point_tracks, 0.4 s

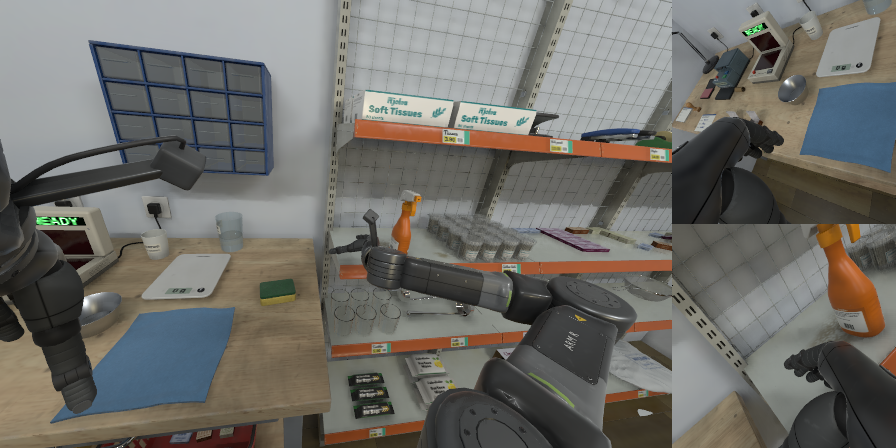R 33 61 652, -69 8 72, 69 -24 69, 96, tips 15 -12 123, 21 106 124, 4 107 125, -13 107 122, -27 102 103. L -241 111 200, -8 92 39, 80 29 -52, 96, tips 15 12 123, 21 -106 124, 4 -106 125, -13 -107 122, -28 -104 102. Camera 453, 8 -92 -39
0: (381.0, 243.4, 0.565)
1: (332.6, 250.3, 0.612)
2: (358.8, 238.3, 0.692)
3: (0.015, -0.012, 0.123)
4: (0.021, 0.106, 0.124)
5: (0.004, 0.107, 0.125)
6: (-0.013, 0.107, 0.122)
7: (-0.027, 0.102, 0.103)
10: (-2.0, 224.2, 0.153)
11: (78.6, 392.1, 0.170)
12: (55.6, 314.6, 0.230)
13: (0.015, 0.012, 0.123)
14: (0.021, -0.106, 0.124)
15: (0.004, -0.106, 0.125)
16: (-0.013, -0.107, 0.122)
17: (-0.028, -0.104, 0.102)

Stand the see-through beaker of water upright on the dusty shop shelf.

0: (344.4, 235.8, 0.607)
1: (299.7, 245.4, 0.639)
2: (325.0, 232.9, 0.727)
5: (0.004, 0.106, 0.126)
6: (-0.013, 0.106, 0.122)
7: (-0.028, 0.104, 0.102)
10: (-2.5, 224.4, 0.153)
11: (78.3, 392.0, 0.170)
12: (55.3, 314.6, 0.230)
